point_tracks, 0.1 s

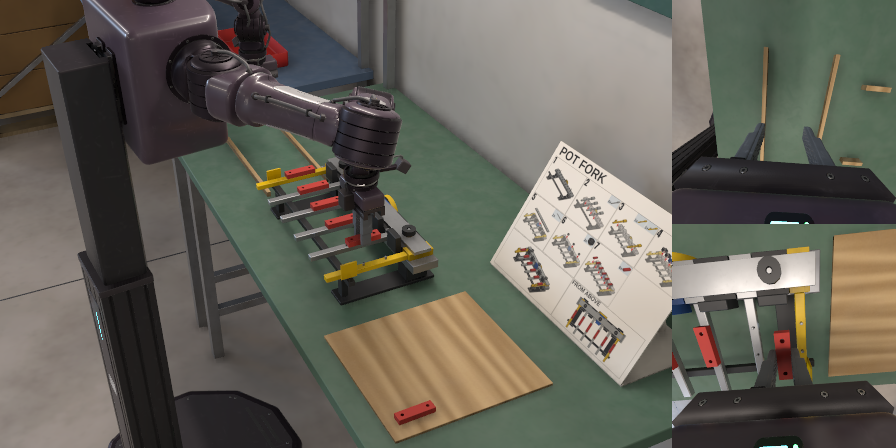R 54 23 1710, 3 84 54, 41 49 -77, 19. L -205 -308 2183, 2 83 55, 91 -25 34, 54. Base. Camera 1084, -3 -84 -55
0: (360.7, 183.2, 1.645)
1: (357.6, 229.7, 1.725)
2: (365.9, 239.3, 1.695)
10: (252.3, 60.0, 2.117)
11: (269.1, 100.9, 2.195)
12: (242.2, 106.6, 2.171)
base: (0.000, 0.000, 0.000)

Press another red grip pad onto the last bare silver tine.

0: (356.7, 174.9, 1.677)
1: (355.6, 223.0, 1.750)
2: (359.7, 227.8, 1.735)
10: (252.2, 60.2, 2.118)
11: (269.0, 101.0, 2.196)
12: (242.2, 106.7, 2.171)
